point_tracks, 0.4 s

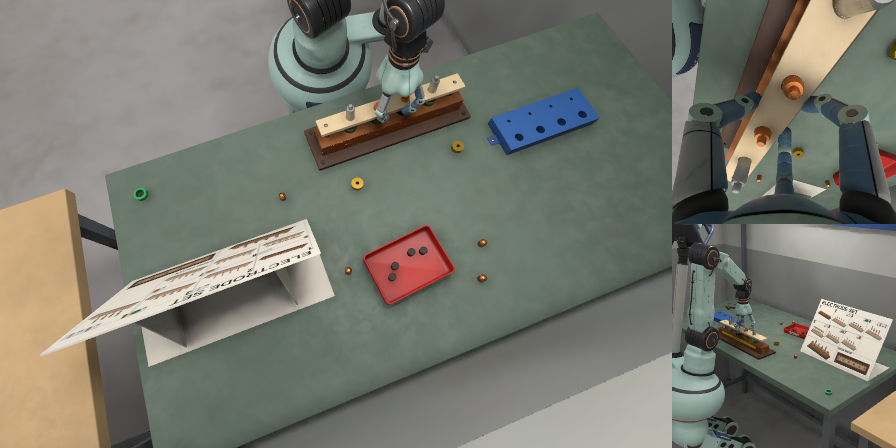R 134 -275 789, 3 30 95, 35 89 -29, 47, tips 0 -37 147, 25 15 145, -25 15 145. Base. Camera 760, -2 -30 -95
0: (400.0, 68.8, 0.675)
1: (386.3, 95.5, 0.799)
2: (397.7, 117.9, 0.779)
3: (0.000, -0.037, 0.147)
4: (0.025, 0.015, 0.145)
5: (-0.025, 0.015, 0.145)
base: (0.000, 0.000, 0.000)

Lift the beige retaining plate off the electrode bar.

0: (401.1, 64.0, 0.663)
1: (388.2, 94.2, 0.785)
2: (397.2, 112.0, 0.769)
3: (0.000, -0.020, 0.142)
4: (0.021, 0.003, 0.142)
5: (-0.022, 0.003, 0.142)
